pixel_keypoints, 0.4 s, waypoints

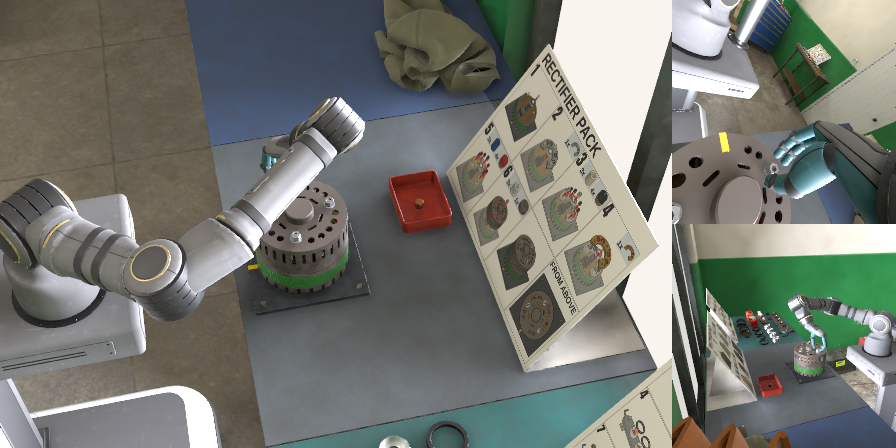R -81 -64 1545, 1 64 77, -70 -54 46, 21, tips 13 23 104, 20 56 105, 5 57 106. Base. Camera 1279, -2 -65 -76

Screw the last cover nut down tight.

R443357502463440506434436497t500500500i500500500m500500500 B500500500
